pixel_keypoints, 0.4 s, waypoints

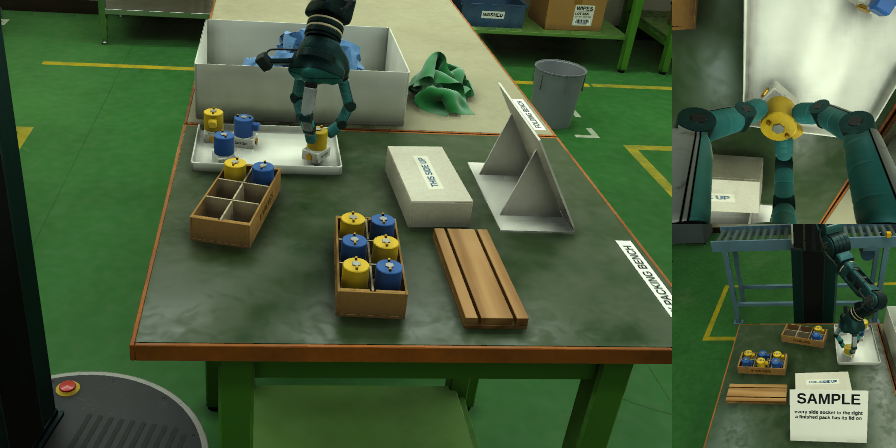R -33 -159 1339, -6 87 49, 29 -46 84, 29, tips 0 -26 152, 15 9 151, -21 12 151. Base. Camera 586, 7 -87 -49

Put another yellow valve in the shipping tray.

R477231470478343480483330471t500510496i489494494m513494494
